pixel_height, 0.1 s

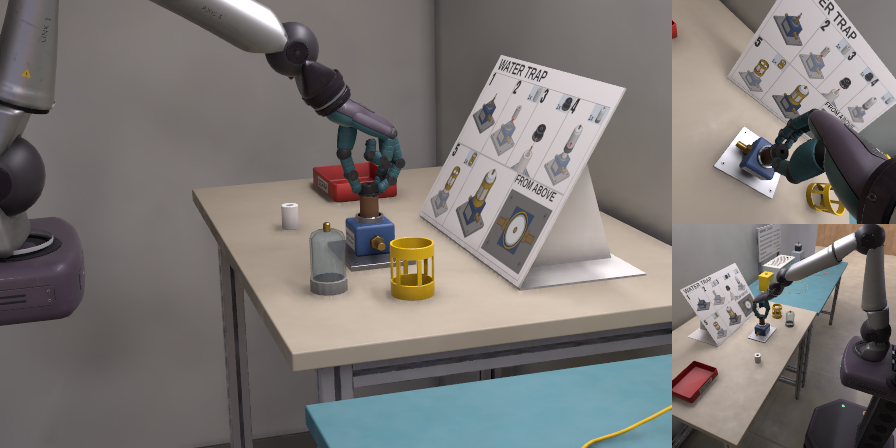R 36 382 1629, 0 100 -1, 96 0 29, 20, tips 15 29 124, 25 62 125, 5 65 125, -10 43 56, -22 42 51. Base. Camera 494, -1 26 96, 100 3 0

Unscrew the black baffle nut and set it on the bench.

R368182113501466501486t503529489i497486495m500485493r500500500l501500500
